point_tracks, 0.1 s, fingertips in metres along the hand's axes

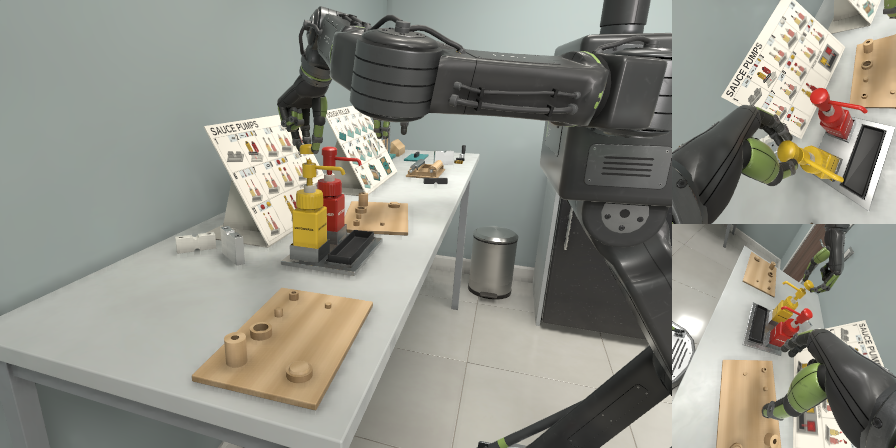R 143 -230 1141, 0 95 30, -63 23 -74, 83, tips 14 -2 124, 23 96 126, 6 95 126, -10 40 66, -22 39 59. L -52 -154 900, 1 96 28, 54 24 -81, 26, tips 15 -26 124, 24 -66 125, 7 -68 125, -10 -42 56, -22 -41 51. Base. Camera 372, 0 -95 -31
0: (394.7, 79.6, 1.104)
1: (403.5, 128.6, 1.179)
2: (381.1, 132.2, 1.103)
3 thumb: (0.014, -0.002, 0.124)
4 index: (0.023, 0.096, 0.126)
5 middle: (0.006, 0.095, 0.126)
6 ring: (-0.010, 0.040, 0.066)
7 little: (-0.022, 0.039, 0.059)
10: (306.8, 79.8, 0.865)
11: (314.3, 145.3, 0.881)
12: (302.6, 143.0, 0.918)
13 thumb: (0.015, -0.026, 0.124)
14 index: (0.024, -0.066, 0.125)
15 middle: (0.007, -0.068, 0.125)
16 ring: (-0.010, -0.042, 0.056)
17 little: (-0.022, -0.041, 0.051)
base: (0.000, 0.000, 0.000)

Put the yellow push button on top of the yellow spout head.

0: (394.8, 79.7, 1.103)
1: (403.6, 128.8, 1.177)
2: (381.2, 132.4, 1.101)
3 thumb: (0.015, -0.002, 0.125)
5 middle: (0.006, 0.096, 0.126)
7 little: (-0.021, 0.039, 0.059)
10: (306.4, 79.8, 0.865)
11: (312.0, 145.0, 0.886)
12: (304.0, 143.4, 0.912)
13 thumb: (0.017, -0.047, 0.118)
14 index: (0.023, -0.057, 0.123)
15 middle: (0.006, -0.057, 0.121)
17 little: (-0.021, -0.040, 0.052)
